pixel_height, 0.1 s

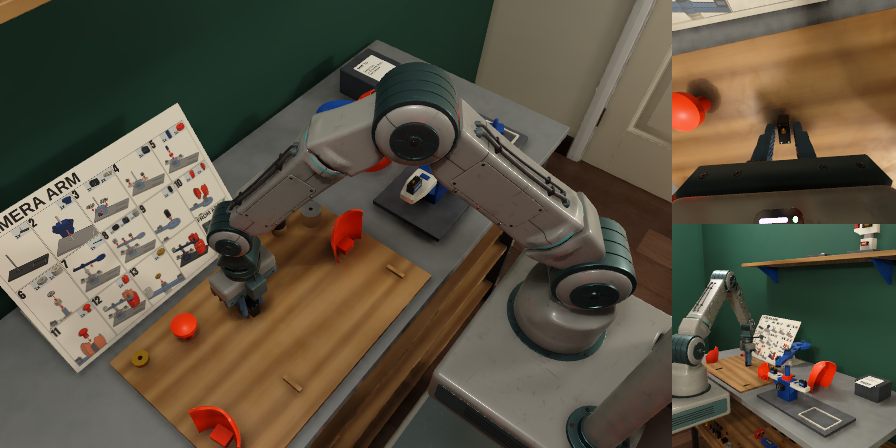R -158 910 540, 0 100 0, 70 0 71, 26. Base. Camera 946, 0 78 63, 100 0 0

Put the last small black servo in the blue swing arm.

R249303036500501500500 B500500500
